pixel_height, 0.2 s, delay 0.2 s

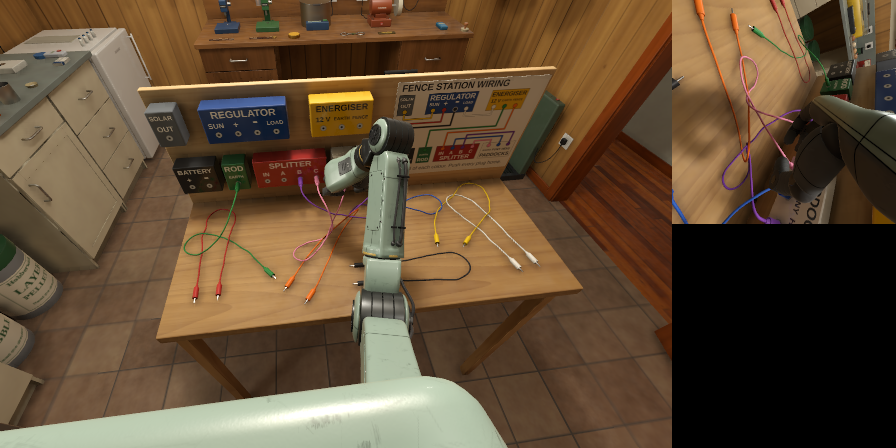R 38 551 616, 21 83 51, -97 23 2, 12, tips 22 34 129, 24 78 130, 8 53 89, -14 49 80. Base. Head 83 48. Camera 682, 0 74 67, 100 0 0

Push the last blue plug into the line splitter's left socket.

R361199122480518512501t500501500i500499500m500500500r500500500 B500500500
